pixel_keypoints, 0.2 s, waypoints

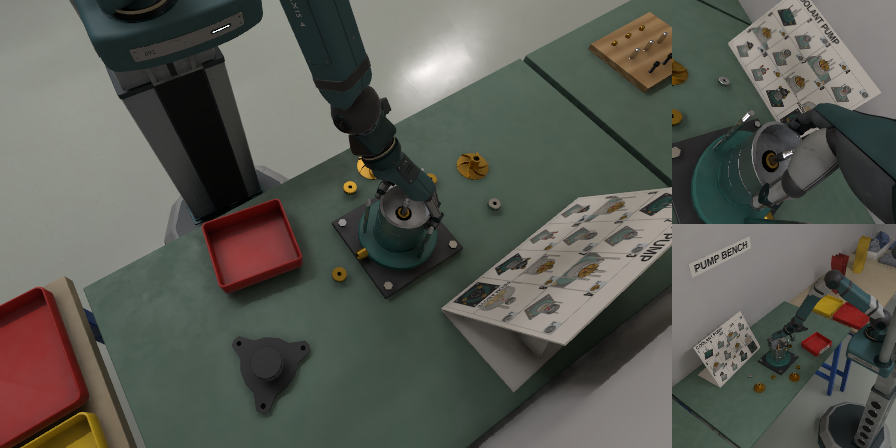R 131 -31 807, -1 48 88, 85 47 -24, 92, tips 15 -8 123, 22 99 125, 4 99 125. Base. Camera 837, 0 -45 -89

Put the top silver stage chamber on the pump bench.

R581417499546456497591491502t502538501i499471500m500485499
